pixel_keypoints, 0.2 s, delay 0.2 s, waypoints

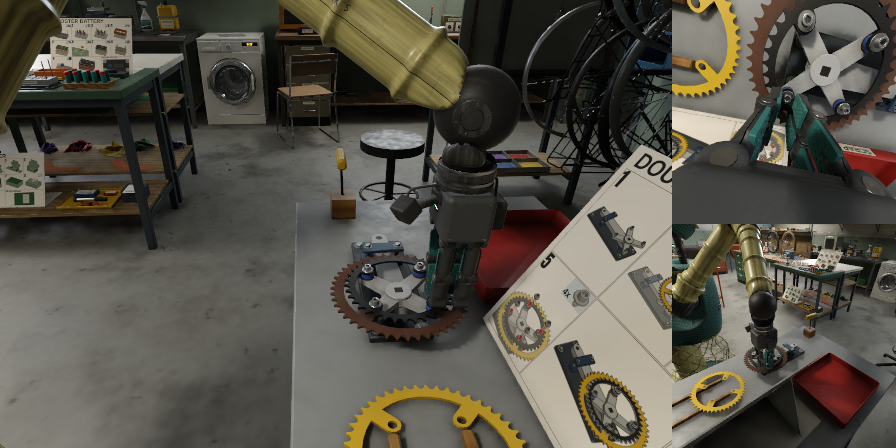R 145 82 564, 0 87 49, 0 -49 87, 17. Base. Camera 1312, 0 -87 -48

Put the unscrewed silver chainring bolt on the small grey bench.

R620478477597611491617595468 B500500500
